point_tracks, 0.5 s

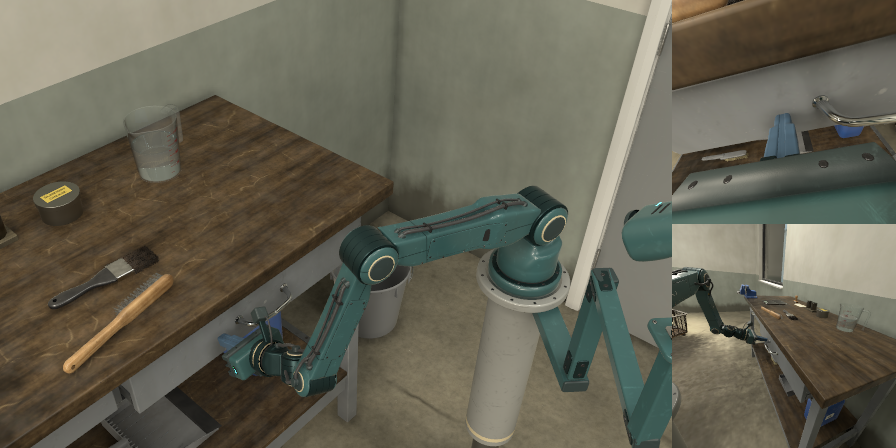R -222 234 1386, -69 -10 72, 67 -46 58, 0. Camera 1083, 0 -78 -62
0: (261.1, 353.7, 1.300)
1: (220.6, 342.4, 1.381)
2: (228.2, 336.9, 1.392)

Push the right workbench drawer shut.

0: (251.4, 346.3, 1.314)
1: (211.8, 335.7, 1.395)
2: (219.4, 330.2, 1.406)
